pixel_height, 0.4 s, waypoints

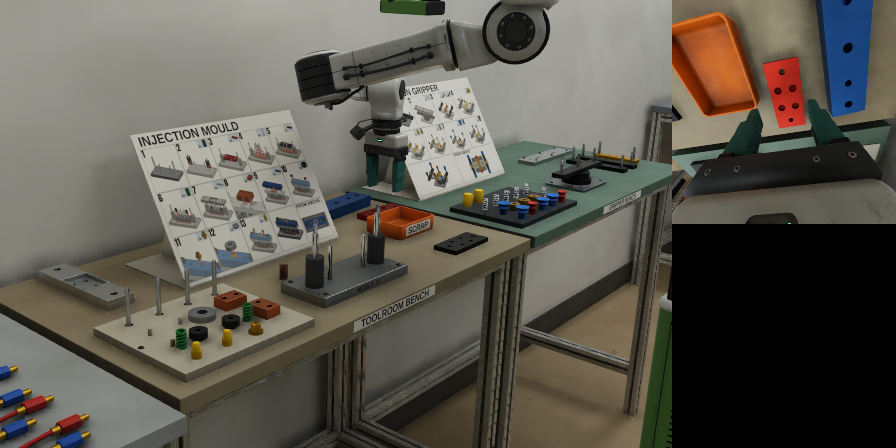R 124 489 1904, 1 100 0, -75 1 67, 64. Base. Camera 570, 1 30 96, 100 -2 0

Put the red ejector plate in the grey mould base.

R382206022501500500500 B500500500
